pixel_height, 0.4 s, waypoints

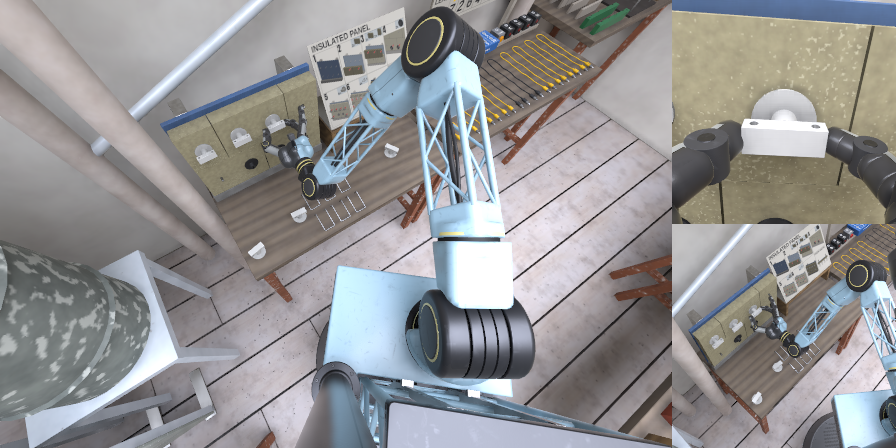R -199 734 697, -53 2 85, 85 -1 53, 53, tips 0 -39 175, 30 99 175, 0 37 178, -30 103 173. Base. Camera 1014, 0 91 42, 100 0 0

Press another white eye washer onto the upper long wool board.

R276127279500500500485t500522494i500500500m500467490r500505496 B500500500
